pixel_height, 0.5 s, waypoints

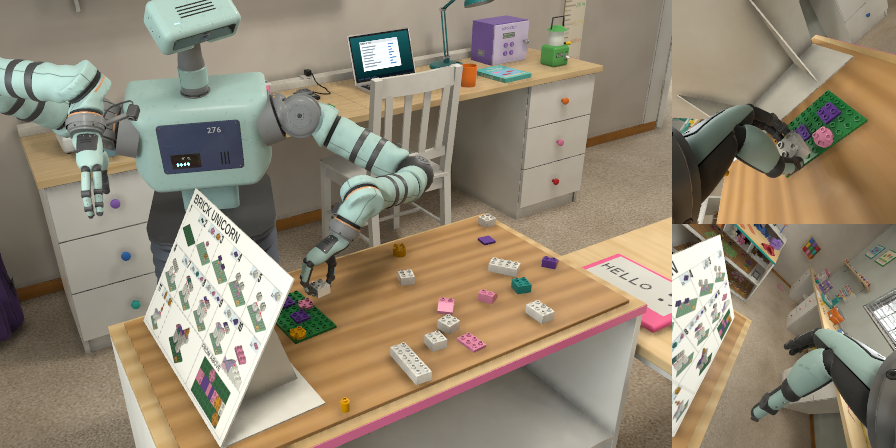R -425 465 1055, 0 100 -3, 15 -3 -99, 81, tips 13 -10 103, 18 89 104, 3 89 105. L -62 722 1160, -4 100 -1, 79 4 61, 28, tips 13 -18 104, 20 -58 105, 6 -58 105. Base. Camera 797, -2 45 89, 100 4 0

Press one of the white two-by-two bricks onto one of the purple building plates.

R100198332500500500500t500500500 L298299061499508500485t500493499i500504500m500503499 B501500500
